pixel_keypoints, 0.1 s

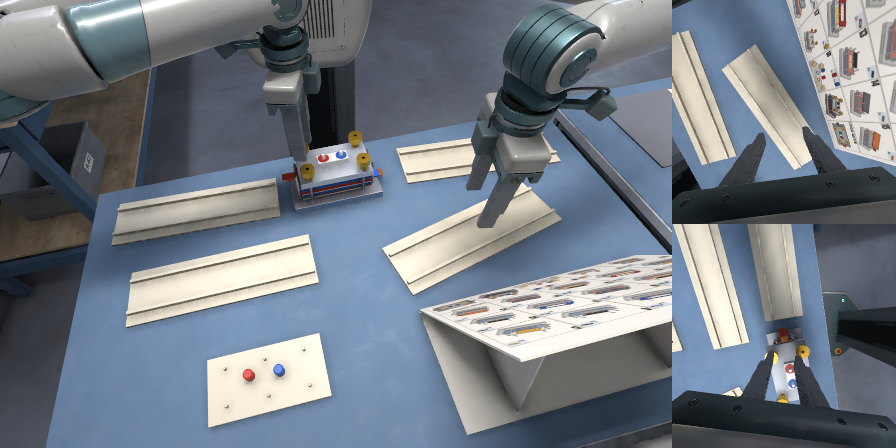R -63 -145 656, 5 56 82, 13 -82 55, 37. L 240 -37 586, 5 57 82, 1 82 -57, 68. Base. Camera 603, -5 -57 -82

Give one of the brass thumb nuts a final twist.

R458302490471402491462372491 L667386500 B500500500
